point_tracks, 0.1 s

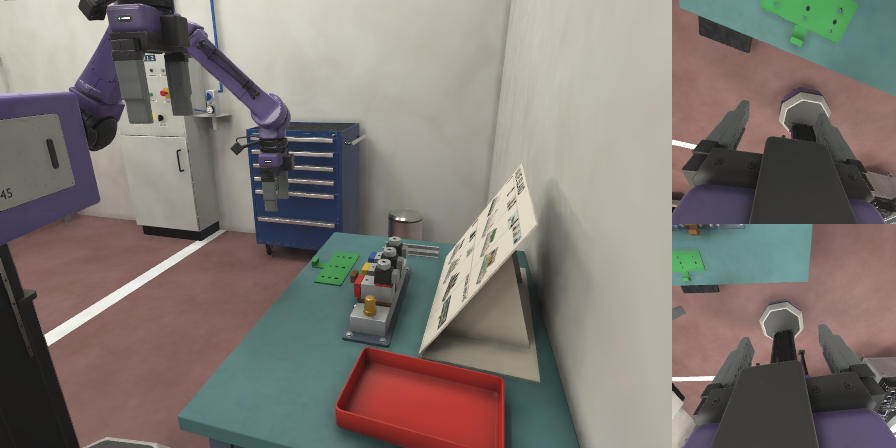R -237 -156 553, 2 94 35, -15 35 -93, 94. L -147 -60 1011, 2 94 35, -15 35 -93, 94. Base. Camera 468, -2 -94 -35
0: (145.8, 11.0, 0.511)
1: (182.5, 105.9, 0.605)
2: (136.8, 113.3, 0.500)
10: (272.8, 151.0, 0.969)
11: (269.6, 205.9, 0.958)
12: (282.4, 192.5, 1.064)
base: (0.000, 0.000, 0.000)

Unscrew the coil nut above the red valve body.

0: (146.3, 10.9, 0.510)
1: (183.0, 105.8, 0.605)
2: (137.3, 113.2, 0.500)
10: (273.1, 151.0, 0.969)
11: (269.8, 205.9, 0.958)
12: (282.6, 192.5, 1.063)
base: (0.017, 0.000, -0.029)
